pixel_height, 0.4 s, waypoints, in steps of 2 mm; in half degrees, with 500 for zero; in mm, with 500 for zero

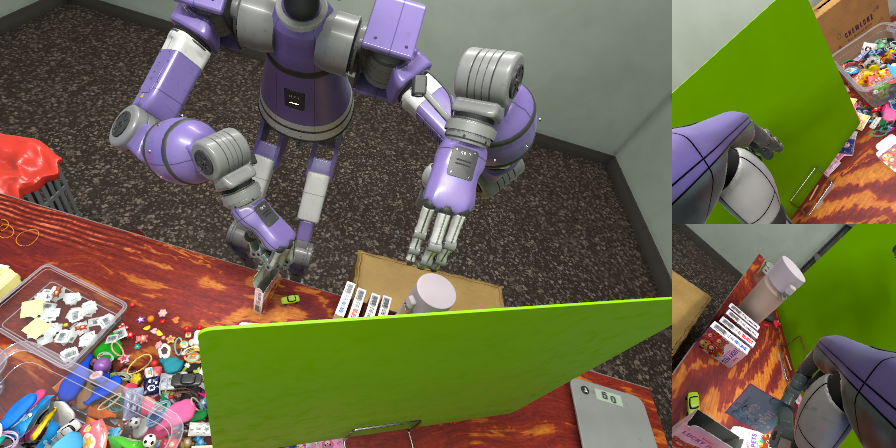R -2 610 425, -2 98 -22, 90 -8 -43, 0, tips 18 37 106, 19 49 108, 7 45 63, -10 43 55. L 207 409 382, 0 100 0, 21 0 98, 96, tips 15 12 123, 21 -106 124, 4 -106 125, -13 -107 122. Camera 1524, 15 73 66, 98 -20 0

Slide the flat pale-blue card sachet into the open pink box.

R268267453501502498500t502509495i502492495m500500500r500500500 L418228557
